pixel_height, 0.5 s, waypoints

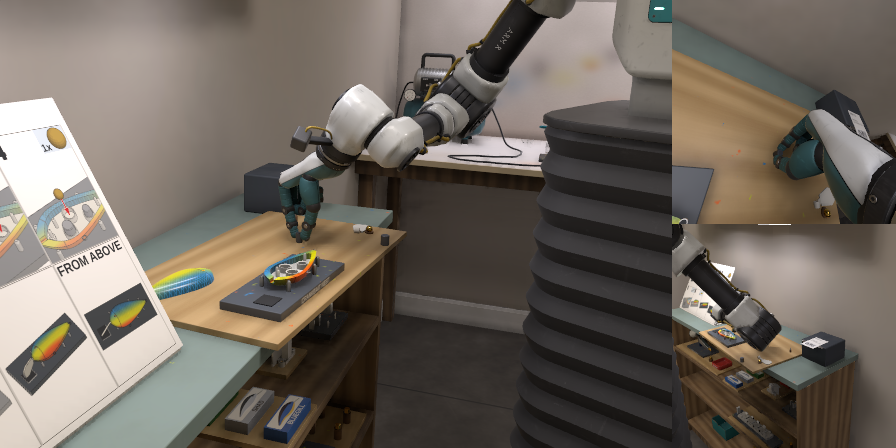R -48 323 1048, 0 100 0, -74 0 68, 0, tips 15 35 124, 16 57 126, 7 43 70, -10 40 62, -21 39 56. Base. Camera 352, 1 28 96, 100 -3 0

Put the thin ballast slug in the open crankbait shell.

R298210072500477500501t500507498i501493498m500500498r500501499l500501499 B500500500
